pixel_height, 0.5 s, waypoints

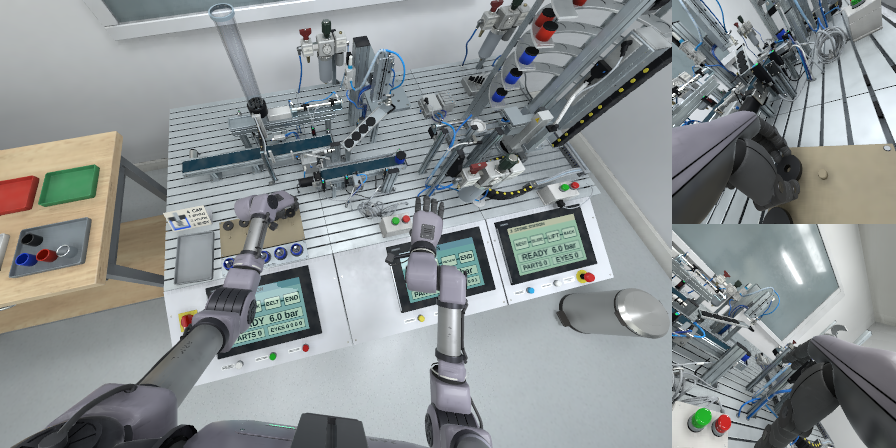R 255 675 281, 27 80 53, 11 -57 81, 96, tips 15 -12 123, 26 105 124, 5 106 125, -16 106 122, -40 102 103. L -185 862 386, 2 100 2, -67 3 -74, 32, tips 15 -24 124, 23 -71 125, 5 -71 125, -11 -40 63, -27 -38 57. Base. Camera 886, 0 93 36, 100 0 0

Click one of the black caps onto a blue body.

L288214071500500500485t501488498i499508499m500507499r500499494l500499496 B500500500
